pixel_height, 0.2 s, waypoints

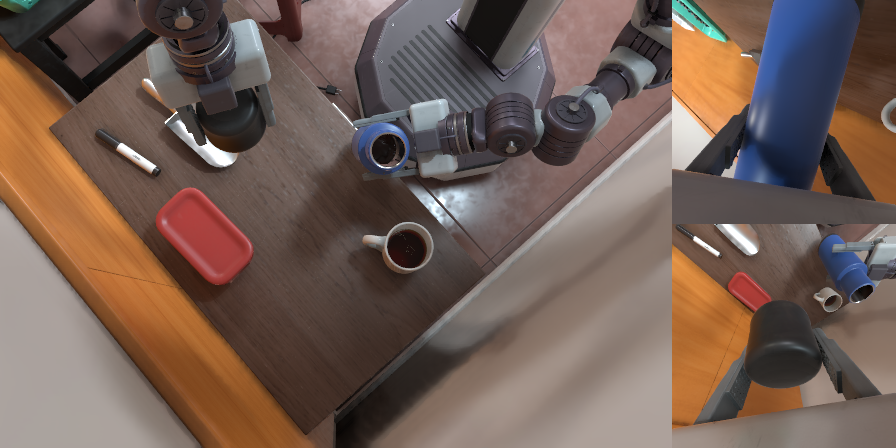R -120 745 226, 8 96 -26, 96 0 28, 71. L 39 1028 271, -93 36 -7, 18 30 -94, 72. Camera 1178, 0 99 15, 100 0 0

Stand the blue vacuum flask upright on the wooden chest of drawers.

R233124433500500500491 L339135152486509500490
